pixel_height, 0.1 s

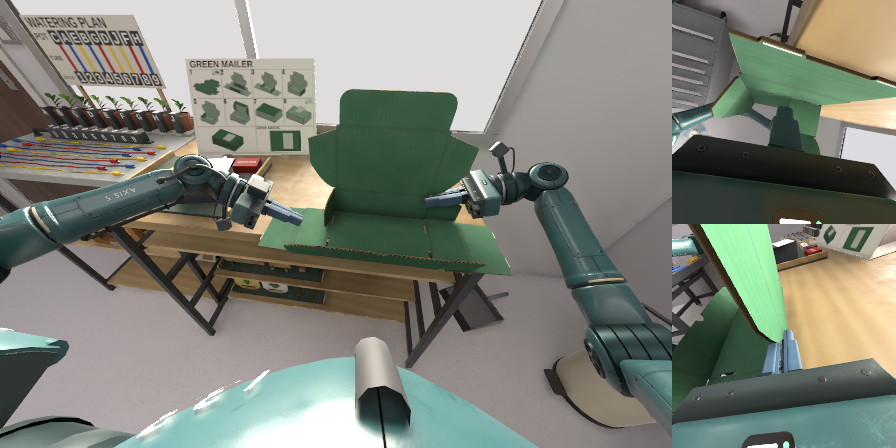R 214 308 410, -94 31 13, 14 0 99, 2. L -87 327 367, 87 50 -4, 4 0 100, 0. Base. Head 8 43. Camera 368, 0 68 73, 100 0 0

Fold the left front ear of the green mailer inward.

R428200057500500500498 L278233040499504500500 B500500500 E499500
